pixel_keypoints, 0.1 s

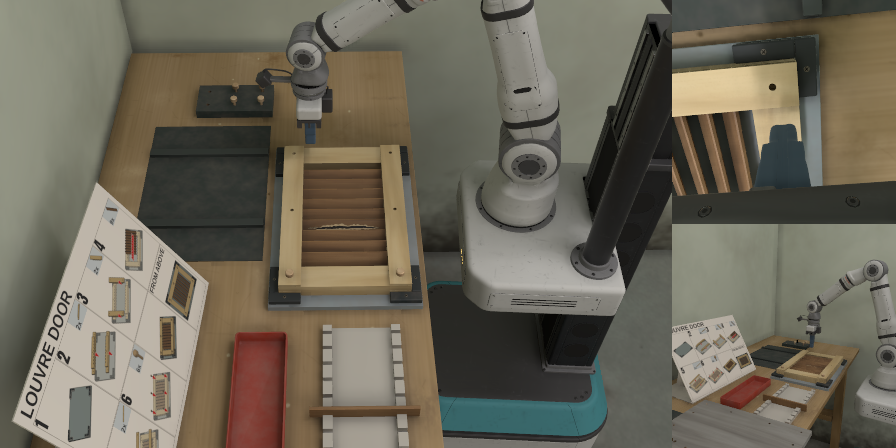R -52 -177 1615, 0 65 76, -1 -76 65, 0. Base. Camera 1175, 0 -66 -75

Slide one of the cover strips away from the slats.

R475309503477384501477371504 B500500500
